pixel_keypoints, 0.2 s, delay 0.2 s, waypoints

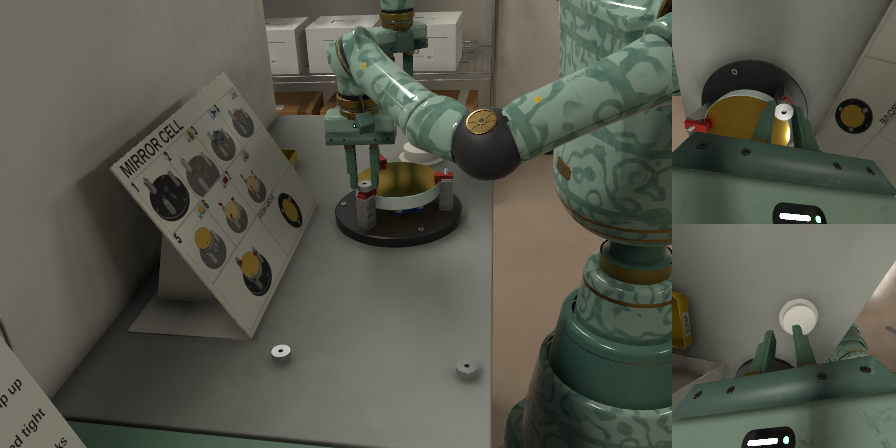R 134 -292 1418, 8 88 47, 94 -22 24, 24. L 48 -73 1137, 8 87 48, -98 0 17, 24. Base. Camera 587, -8 -88 -48

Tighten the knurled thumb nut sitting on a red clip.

R560204500 L523332501512435500541434501 B500500501
